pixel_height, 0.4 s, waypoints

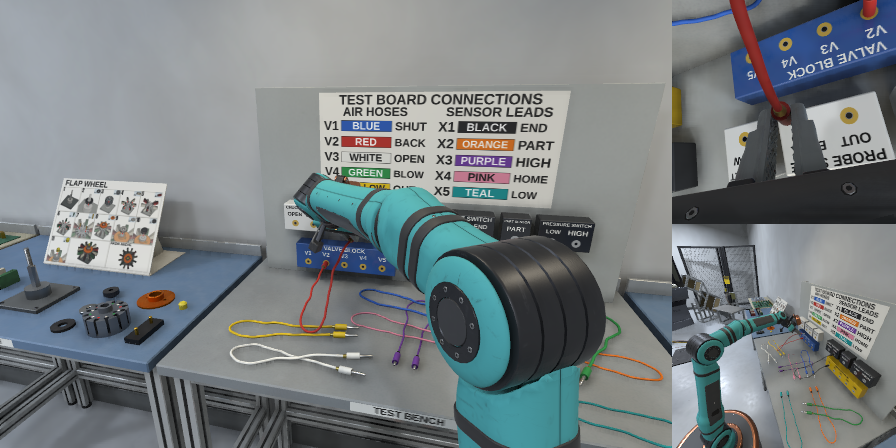R 36 372 979, 35 66 67, -89 1 46, 13. Base. Camera 563, 0 33 95, 100 1 0

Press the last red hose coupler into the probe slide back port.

R355233188500476501487
